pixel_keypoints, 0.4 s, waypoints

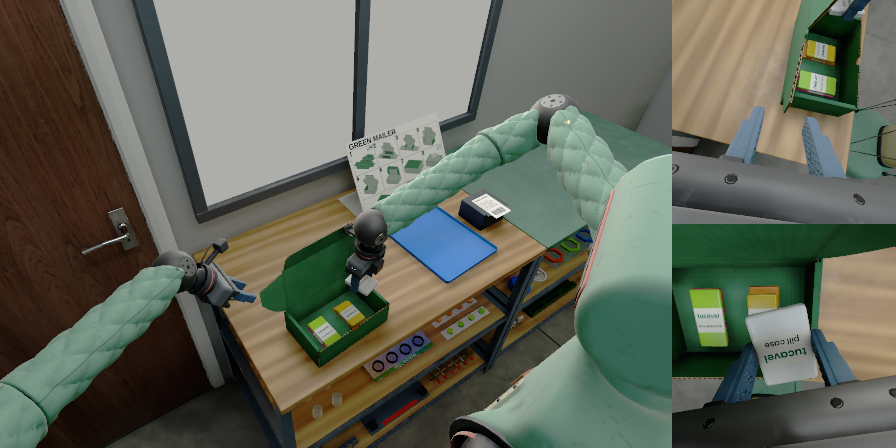R 70 154 1156, -8 70 71, 63 -52 58, 54. L -218 163 1025, 52 32 79, 61 51 -61, 40. Base. Camera 1022, 0 -75 -66

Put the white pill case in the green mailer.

R497577460485627469503609459 L371584500415611500403588500 B500500500
